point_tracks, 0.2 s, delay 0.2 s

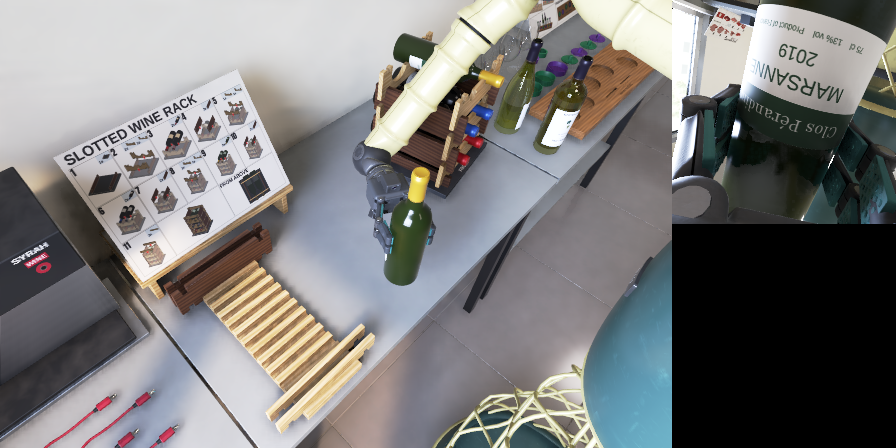R 140 24 852, 26 75 -61, 97 -20 16, 73. Base. Camera 1708, 0 -63 -77
0: (386.8, 191.6, 0.924)
1: (384.6, 240.4, 0.844)
2: (429.6, 230.5, 0.859)
base: (0.000, 0.000, 0.000)

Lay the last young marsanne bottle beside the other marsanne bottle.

0: (387.8, 183.0, 0.920)
1: (388.3, 230.7, 0.841)
2: (428.6, 221.9, 0.855)
